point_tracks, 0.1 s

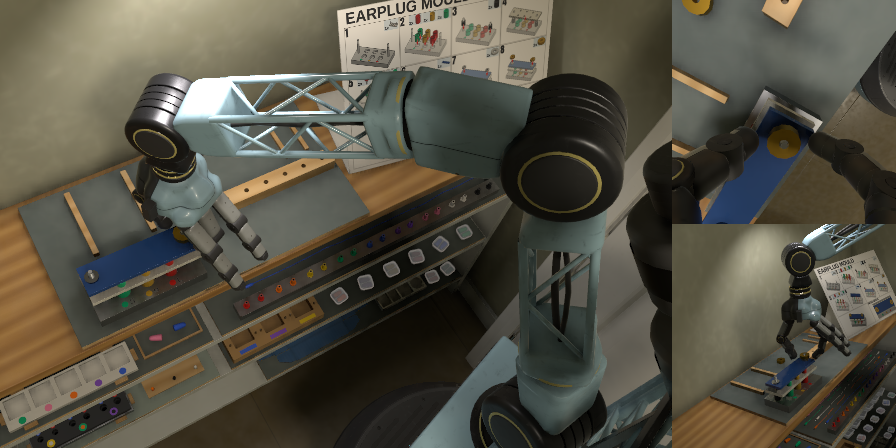R -237 9 1121, -12 49 86, 85 51 -17, 43, tips 0 -34 175, 30 123 158, 0 32 178, -30 125 157. Camera 1108, 12 -49 -86
0: (175.9, 187.0, 1.018)
1: (165.0, 218.5, 1.126)
2: (197.9, 239.2, 1.115)
3: (0.000, -0.034, 0.175)
4: (0.030, 0.123, 0.158)
5: (0.000, 0.032, 0.178)
6: (-0.030, 0.125, 0.157)

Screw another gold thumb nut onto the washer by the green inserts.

0: (175.6, 185.5, 1.014)
1: (164.8, 217.1, 1.123)
2: (197.7, 238.2, 1.112)
4: (0.030, 0.124, 0.157)
6: (-0.030, 0.124, 0.157)
